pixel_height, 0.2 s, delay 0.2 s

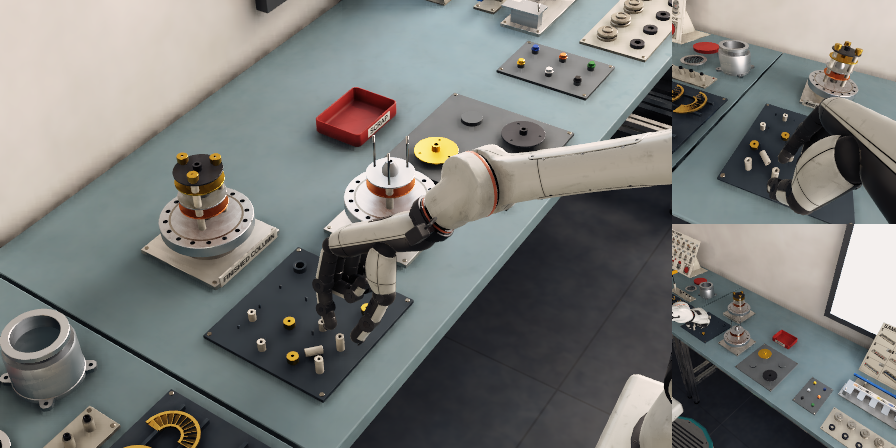R -42 1033 975, -25 91 -35, -81 0 59, 12, tips 21 43 177, 22 91 178, 9 62 105, -14 57 94, -31 56 85. Base. Camera 1079, -3 66 75, 100 5 0

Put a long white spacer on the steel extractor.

R341332026500500500493t500505500i501495500m500500500r500500500l500500500 B500500500
